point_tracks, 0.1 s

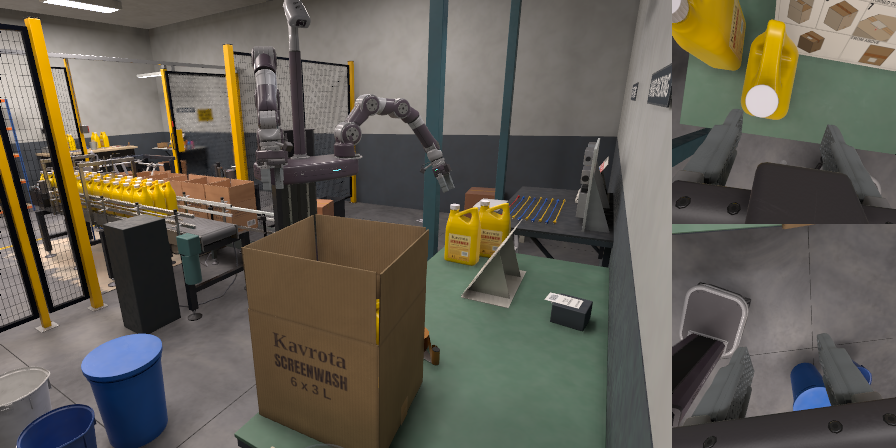R -219 -132 1380, 6 99 15, -47 16 -87, 60. L 567 -181 1992, 38 92 2, -57 26 -78, 75. Base. Camera 806, -3 -96 -29
0: (269.7, 150.5, 1.362)
1: (279.3, 184.5, 1.415)
2: (265.3, 186.2, 1.345)
10: (438.4, 165.0, 1.990)
11: (444.0, 188.8, 1.955)
12: (450.5, 185.3, 2.030)
base: (0.000, 0.000, 0.000)

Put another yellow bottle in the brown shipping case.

0: (269.1, 150.7, 1.361)
1: (278.8, 184.7, 1.414)
2: (264.7, 186.5, 1.345)
10: (438.1, 164.9, 1.988)
11: (443.7, 188.8, 1.954)
12: (450.3, 185.3, 2.028)
base: (-0.012, 0.023, 0.000)
